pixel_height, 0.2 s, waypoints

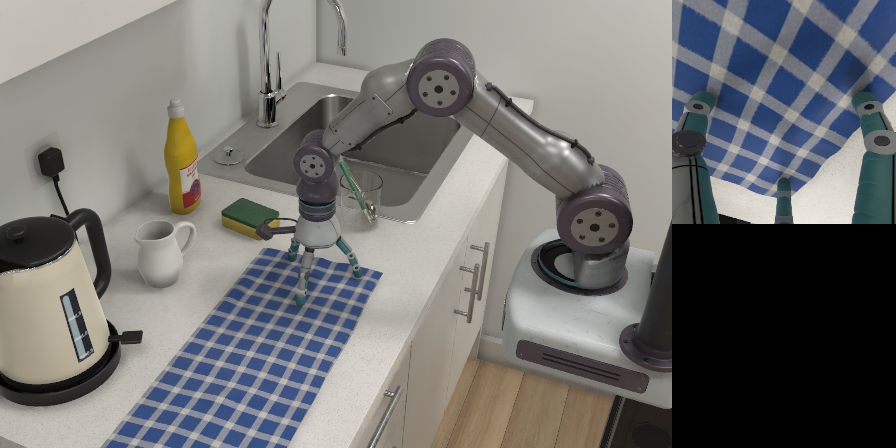R -21 769 1015, 0 100 0, 35 0 94, 119, tips 0 -70 123, 60 35 123, -61 35 123. Camera 781, 1 55 84, 100 -1 0

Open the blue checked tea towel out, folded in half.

R324270009500500500491t500505502i498499501m502499501
